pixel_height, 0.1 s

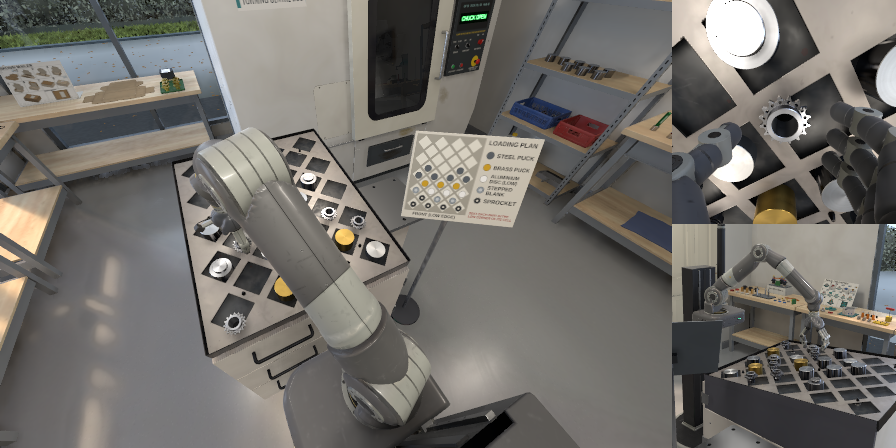R -352 695 566, -5 99 11, -59 -12 79, 91, tips 0 -58 176, 30 56 178, 0 56 178, -30 56 178. Base. Head -27 48. Camera 798, 0 74 67, 100 0 0

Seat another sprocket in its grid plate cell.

R238237099500500500494t500504500i500496500m500496500r500496500 B500500500
